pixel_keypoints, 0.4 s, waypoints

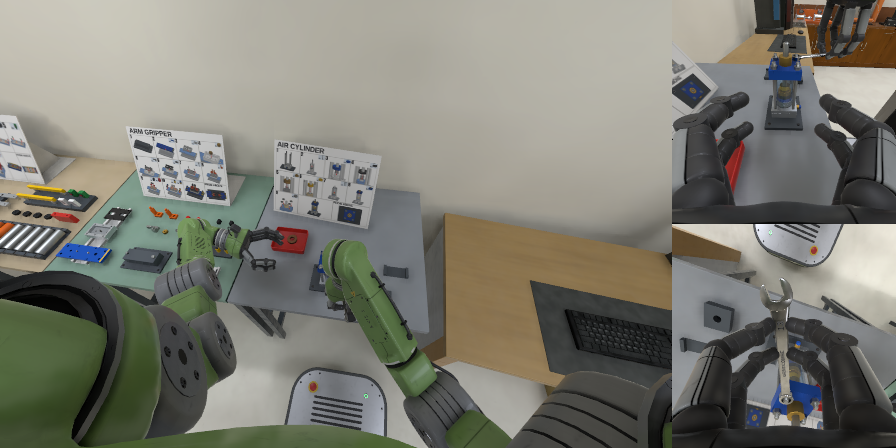R 21 216 695, 1 57 82, -98 17 -11, 8, tips 18 -15 146, 18 9 145, -18 10 145, -18 -13 146. L -194 89 783, 96 26 13, -14 80 -58, 72, tips 18 44 147, 18 -44 147, -18 -43 147, -18 44 146. Base. Camera 846, 0 -58 -81

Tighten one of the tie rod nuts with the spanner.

R509588501511611500505613500t501538476i500456464m500456465r500547464 L402526498434561496443520503t500500500i500500500m500500500r500500501 B500500500
